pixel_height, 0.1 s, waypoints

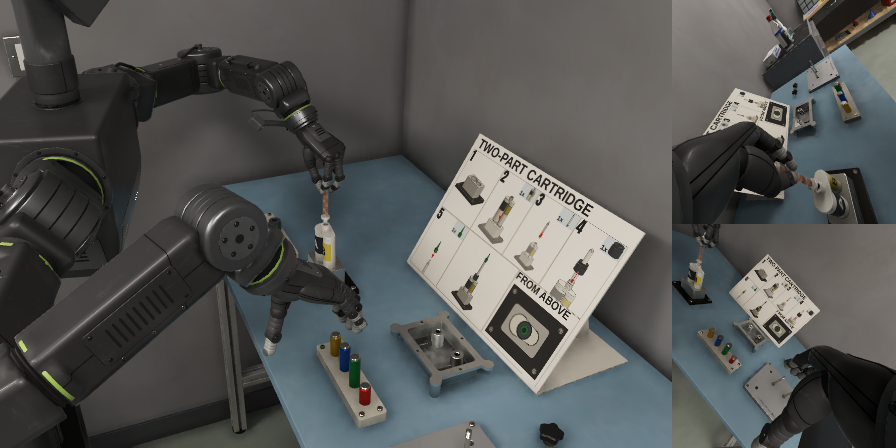R -32 489 601, 0 100 0, 85 0 53, 81, tips 13 -10 103, 18 89 104, 3 90 105, -11 90 102, -24 88 86. L -24 559 1103, 6 100 -2, -79 5 62, 1, tips 12 -32 104, 20 -42 105, 4 -48 106, -9 -36 47, -18 -35 43. Camera 772, 0 50 87, 100 0 0

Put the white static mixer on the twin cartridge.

R308330284500501500500t500500500 L323187212500500500499t499489496i499502499m501510495r500500500l501501501
